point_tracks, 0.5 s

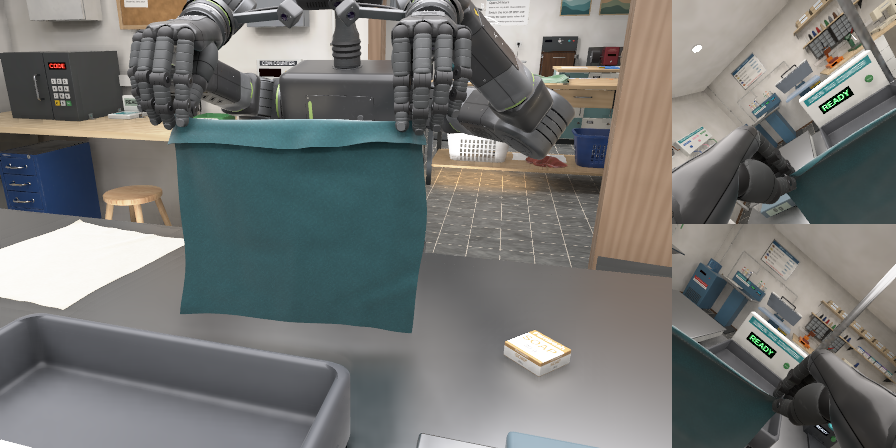R -169 -117 575, -8 99 -14, -16 -15 -98, 0, tips 15 40 125, 21 53 126, 4 49 126, -13 47 122, -28 49 109. L 72 -104 529, -8 99 -14, 16 16 97, 0, tips 15 -38 126, 21 -50 126, 4 -47 126, -12 -47 122, -28 -48 109. Camera 340, -1 -94 -33
0: (192.1, 12.2, 0.592)
1: (183.4, 118.1, 0.585)
2: (175.2, 111.6, 0.565)
3: (0.015, 0.040, 0.125)
4: (0.021, 0.053, 0.126)
5: (0.004, 0.049, 0.126)
6: (-0.013, 0.047, 0.122)
7: (-0.028, 0.049, 0.109)
10: (414.4, 7.5, 0.546)
11: (407.6, 122.3, 0.539)
12: (407.1, 115.4, 0.519)
13: (0.015, -0.038, 0.126)
14: (0.021, -0.050, 0.126)
15: (0.004, -0.047, 0.126)
16: (-0.012, -0.047, 0.122)
17: (-0.028, -0.048, 0.109)

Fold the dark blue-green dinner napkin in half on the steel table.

0: (191.8, 12.1, 0.592)
1: (183.0, 118.0, 0.584)
2: (174.7, 111.4, 0.565)
3: (0.017, 0.054, 0.121)
4: (0.020, 0.045, 0.124)
5: (0.005, 0.043, 0.124)
6: (-0.012, 0.048, 0.122)
7: (-0.028, 0.050, 0.109)
10: (414.7, 7.5, 0.546)
11: (407.8, 122.2, 0.539)
12: (407.3, 115.3, 0.519)
13: (0.016, -0.054, 0.120)
14: (0.020, -0.044, 0.123)
15: (0.004, -0.044, 0.124)
17: (-0.028, -0.049, 0.109)
